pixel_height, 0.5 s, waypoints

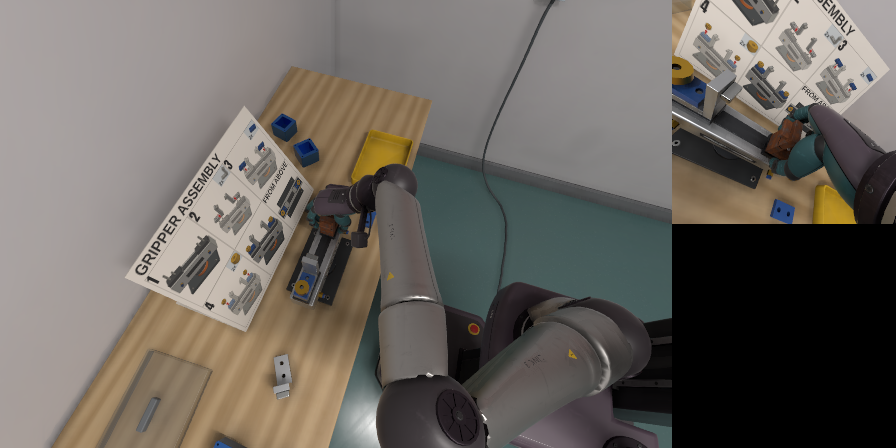R -14 651 323, -2 100 1, -94 -2 34, 44, tips 16 18 124, 24 76 126, 6 76 125, -10 40 66, -21 39 60. Camera 764, 0 89 45, 100 0 0

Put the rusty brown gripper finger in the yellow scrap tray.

R328224113500499500483t499508500i500489500m500491500r500500499l500500500
